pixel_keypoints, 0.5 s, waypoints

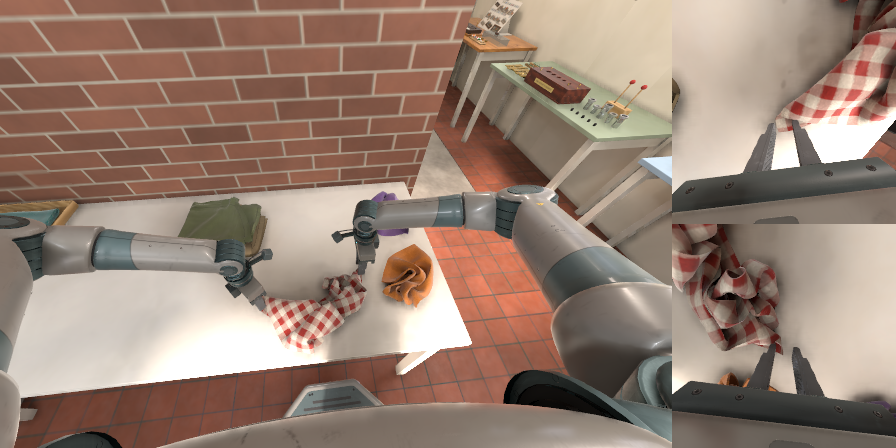R 85 149 848, 0 66 75, -10 -75 65, 31. L -248 247 769, 2 65 76, 72 52 -46, 31. Base. Head -7 51. Camera 1572, 0 -63 -78

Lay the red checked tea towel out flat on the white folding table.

R526536505 L410591508 B500500500
